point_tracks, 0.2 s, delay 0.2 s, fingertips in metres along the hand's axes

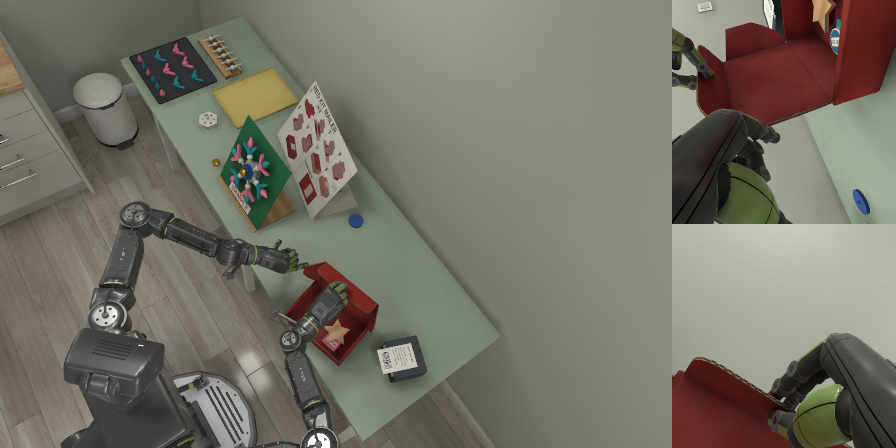R 12 189 1429, 49 -28 82, 44 -73 -52, 1, tips 14 37 124, 23 52 126, 4 52 125, -10 43 56, -22 42 51. L -141 95 1545, 51 -33 80, -76 -61 23, 71, tips 15 12 123, 15 -105 124, 6 -43 74, -10 -40 66, -21 -39 60. Base. Camera 2444, 10 -47 -88
0: (317.8, 303.4, 1.330)
1: (337.4, 288.8, 1.434)
2: (340.5, 284.2, 1.423)
3 thumb: (0.014, 0.037, 0.124)
4 index: (0.023, 0.052, 0.126)
5 middle: (0.004, 0.052, 0.125)
6 ring: (-0.010, 0.043, 0.056)
7 little: (-0.022, 0.042, 0.051)
10: (268.2, 267.7, 1.449)
11: (280.9, 243.9, 1.555)
12: (301.8, 261.6, 1.535)
13 thumb: (0.015, 0.012, 0.123)
14 index: (0.015, -0.105, 0.124)
15 middle: (0.006, -0.043, 0.074)
16 ring: (-0.010, -0.040, 0.066)
17 little: (-0.021, -0.039, 0.060)
base: (0.000, 0.000, 0.000)

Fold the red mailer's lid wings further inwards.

0: (318.4, 298.8, 1.291)
1: (334.1, 290.6, 1.405)
2: (340.9, 281.0, 1.389)
3 thumb: (0.014, 0.026, 0.124)
4 index: (0.023, 0.067, 0.126)
5 middle: (0.004, 0.067, 0.125)
6 ring: (-0.010, 0.042, 0.058)
7 little: (-0.022, 0.041, 0.054)
10: (268.0, 267.5, 1.449)
11: (280.7, 243.8, 1.556)
12: (301.5, 261.4, 1.535)
14 index: (0.015, -0.106, 0.124)
15 middle: (0.006, -0.044, 0.074)
17 little: (-0.021, -0.039, 0.059)
